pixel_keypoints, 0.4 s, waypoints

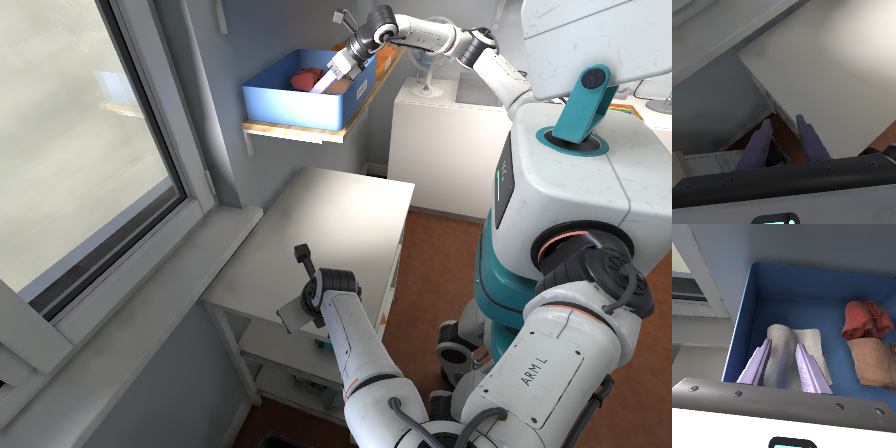R -57 -372 941, -64 33 70, 41 -61 67, 43. L -85 196 731, -31 37 87, 78 -43 46, 44. Base. Camera 1545, -2 -75 -66

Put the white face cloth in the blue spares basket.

R515254495476292483488280490 L474617500 B500500500
